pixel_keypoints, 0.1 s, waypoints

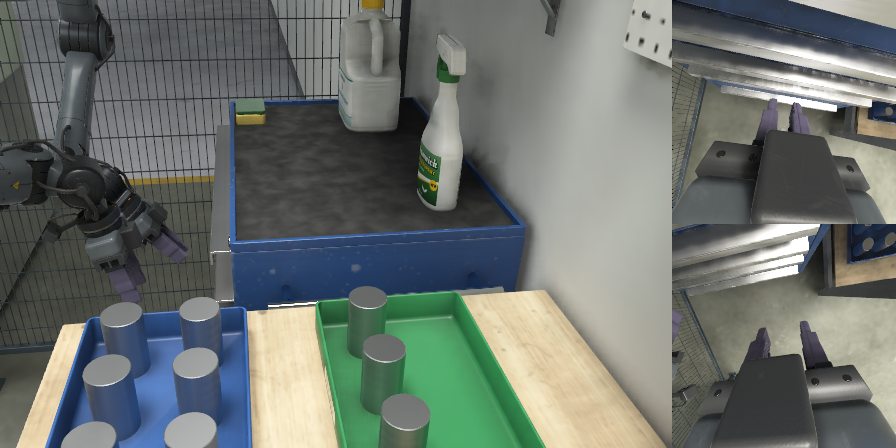R -346 109 1053, 23 83 50, 15 48 -87, 45. L -330 60 1299, 62 64 46, 16 48 -87, 20. Camera 1430, 2 -88 -48

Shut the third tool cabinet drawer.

R269507500301577500296609500 L287479493329552474332518511
